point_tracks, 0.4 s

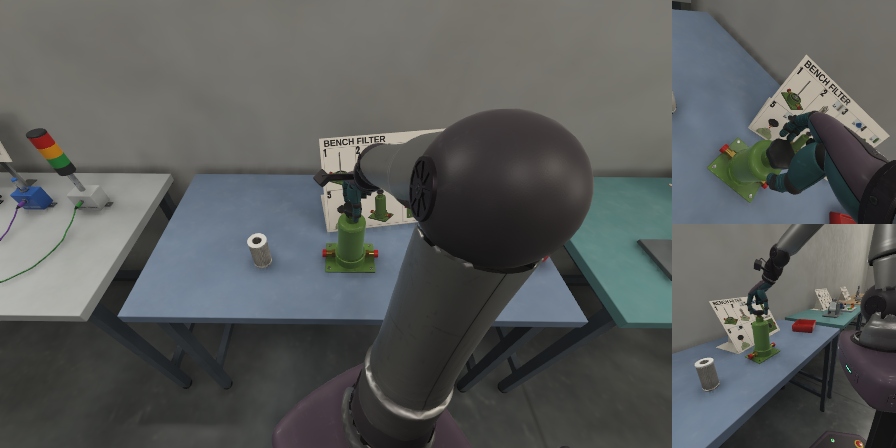R 43 -43 755, 0 69 72, -17 -71 68, 60, tips 15 9 124, 24 84 125, 7 84 125, -10 40 66, -22 39 59. Base. Camera 742, 0 -68 -73
0: (353.9, 167.6, 0.668)
1: (355.0, 217.3, 0.727)
2: (348.6, 196.1, 0.782)
3: (0.015, 0.009, 0.124)
4: (0.024, 0.084, 0.125)
5: (0.007, 0.084, 0.125)
6: (-0.010, 0.040, 0.066)
7: (-0.022, 0.039, 0.059)
base: (0.000, 0.000, 0.000)

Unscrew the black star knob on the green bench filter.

0: (353.7, 167.4, 0.667)
1: (347.3, 216.7, 0.727)
2: (355.1, 196.1, 0.780)
7: (-0.021, 0.039, 0.059)
